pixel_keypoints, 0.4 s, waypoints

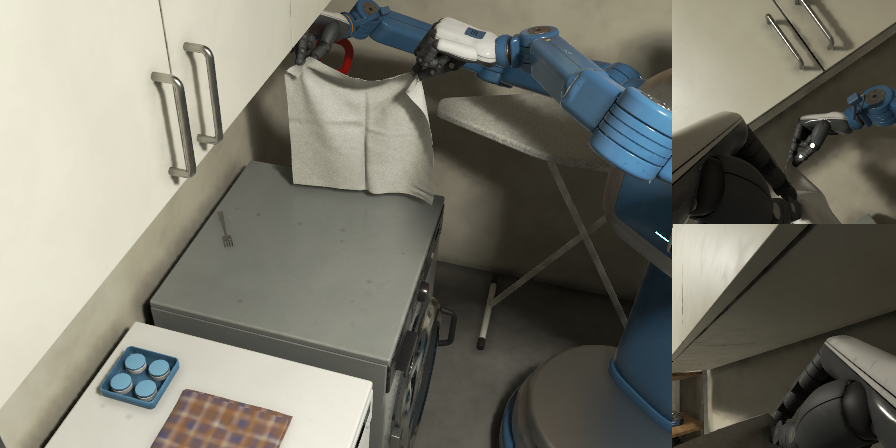R -80 -390 1717, -28 86 -42, -76 -47 -45, 0, tips 18 56 177, 23 74 179, 9 64 89, -14 61 80, -31 59 73. L 192 -351 1631, -58 41 71, 71 68 19, 0, tips 21 -54 178, 24 -73 178, 9 -64 89, -14 -61 79, -31 -59 72. Camera 2044, 0 -77 -64

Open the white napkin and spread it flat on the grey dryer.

R480197501469256501462248501t506530488i506471487m500499500r500500500l501499501 L621219501587269501581260501t503469487i506531486m500500500r500500500l501500500
